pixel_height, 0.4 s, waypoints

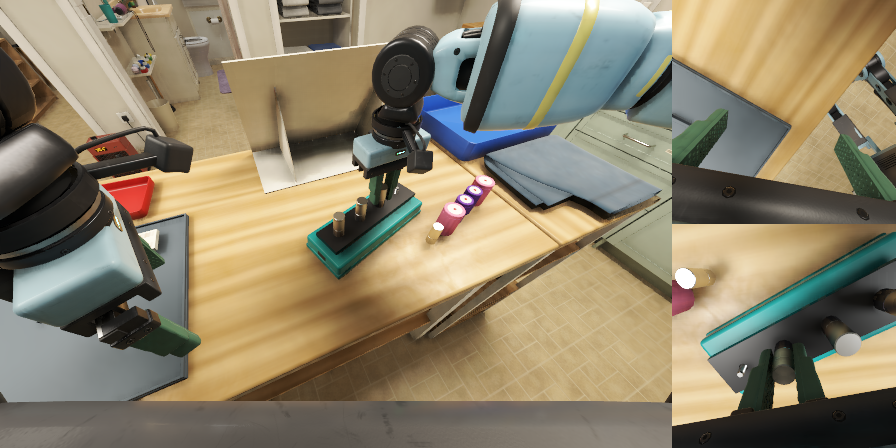R 86 297 316, 1 100 0, -90 1 -43, 19. L -185 237 92, 0 100 0, 66 0 -75, 110. Base. Head 0 51. Camera 383, 0 77 63, 100 0 0

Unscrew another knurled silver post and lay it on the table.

R380193086500397500495 L164296147
